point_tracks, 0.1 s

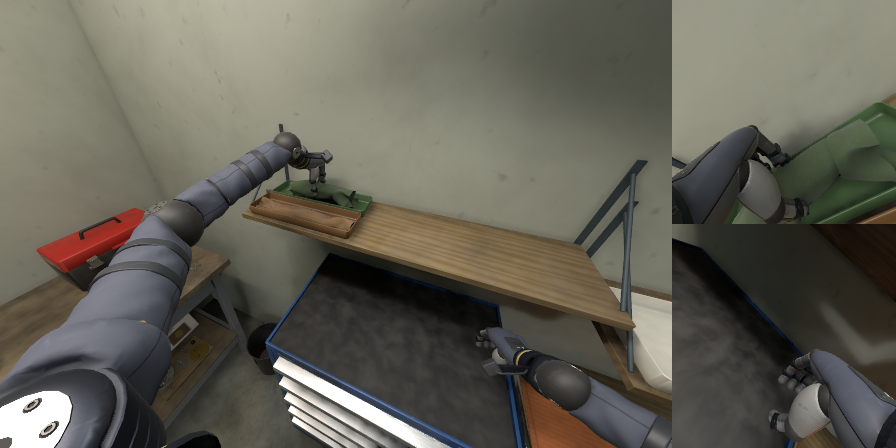R 395 345 593, 2 73 68, 14 -68 72, 38, tips 15 21 124, 21 73 126, 4 73 125, -12 73 121, -27 75 109. L -56 -135 777, 9 68 72, -36 70 -62, 39, tips 19 -2 124, 21 -57 127, 7 -55 128, -12 -54 122, -28 -88 110. Base. Head 26 34. Camera 1668, 0 -82 -57
0: (507.0, 335.9, 0.511)
1: (488.0, 365.7, 0.573)
2: (480.7, 341.7, 0.614)
3: (0.015, 0.021, 0.124)
4: (0.021, 0.073, 0.126)
5: (0.004, 0.073, 0.125)
6: (-0.012, 0.073, 0.121)
7: (-0.027, 0.075, 0.109)
10: (313.2, 152.5, 0.690)
11: (315.2, 189.2, 0.758)
12: (322.1, 179.1, 0.795)
13: (0.019, -0.002, 0.124)
14: (0.021, -0.057, 0.127)
15: (0.007, -0.055, 0.128)
16: (-0.012, -0.054, 0.122)
17: (-0.028, -0.088, 0.110)
base: (0.000, 0.000, 0.000)
head: (0.451, 0.601)

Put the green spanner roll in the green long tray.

0: (507.2, 336.1, 0.511)
1: (488.1, 365.8, 0.572)
2: (480.8, 341.9, 0.614)
7: (-0.027, 0.076, 0.109)
10: (314.1, 153.8, 0.705)
11: (316.7, 188.3, 0.779)
12: (322.0, 181.1, 0.805)
13: (0.018, -0.046, 0.116)
14: (0.019, -0.032, 0.117)
15: (0.005, -0.040, 0.120)
16: (-0.012, -0.049, 0.120)
17: (-0.028, -0.090, 0.109)
head: (0.449, 0.603)
